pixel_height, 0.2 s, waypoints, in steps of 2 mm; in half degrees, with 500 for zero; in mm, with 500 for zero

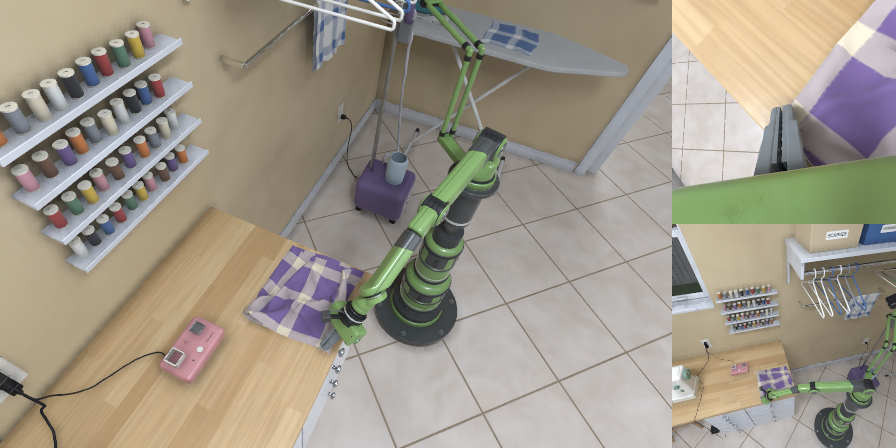R 32 1096 428, -50 80 -32, -53 0 85, 1. Camera 1866, 5 78 62, 100 -6 0

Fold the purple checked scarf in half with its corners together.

R323346387500500500530
